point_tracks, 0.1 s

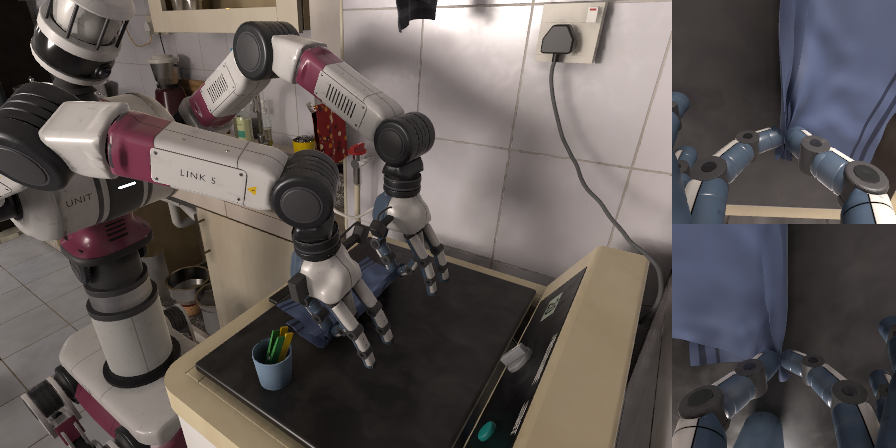R -4 149 621, 13 81 57, 80 26 -54, 0, tips 0 -13 146, 23 77 145, 0 5 148, -23 77 145. L 110 76 753, 2 88 47, -80 -26 54, 0, tips 0 10 144, 23 -77 145, 0 -8 146, -23 -78 145. Camera 459, -3 -89 -46
0: (320.4, 262.2, 0.553)
1: (327.0, 321.7, 0.627)
2: (337.9, 326.9, 0.616)
3: (0.000, -0.013, 0.146)
4: (0.023, 0.077, 0.145)
5: (0.000, 0.005, 0.148)
6: (-0.023, 0.077, 0.145)
10: (400.0, 204.7, 0.697)
11: (391.9, 264.0, 0.759)
12: (401.8, 267.6, 0.748)
13: (0.000, 0.010, 0.144)
14: (0.023, -0.077, 0.145)
15: (0.000, -0.008, 0.146)
16: (-0.023, -0.078, 0.145)

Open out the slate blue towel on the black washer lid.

0: (327.1, 269.1, 0.551)
1: (333.3, 328.2, 0.624)
2: (344.3, 333.6, 0.613)
3: (0.000, 0.006, 0.137)
5: (0.000, -0.022, 0.132)
10: (405.2, 210.3, 0.696)
11: (397.3, 269.7, 0.756)
12: (407.3, 273.3, 0.745)
13: (0.000, -0.020, 0.125)
14: (0.023, -0.078, 0.145)
15: (0.000, 0.035, 0.112)
